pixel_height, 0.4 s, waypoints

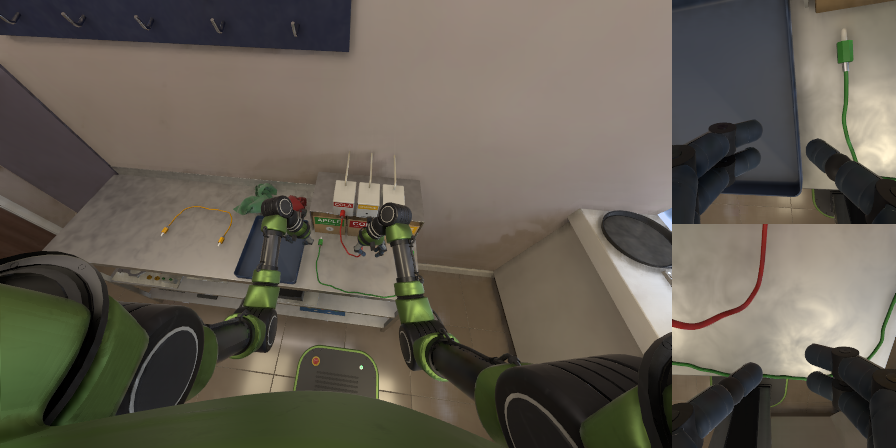R 131 776 386, 10 99 -2, 99 -10 8, 32, tips 0 -25 146, 12 24 147, -12 24 147. L -152 791 447, -15 98 16, 94 19 -29, 32, tips 0 25 145, 12 -24 147, -12 -24 146. Base. Camera 950, 0 83 56, 100 0 0

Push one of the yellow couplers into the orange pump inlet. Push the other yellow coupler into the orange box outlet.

R368256184489513504501t500500500i500501500m500500500 L297240159500499500499t500500500i500499500m500500500
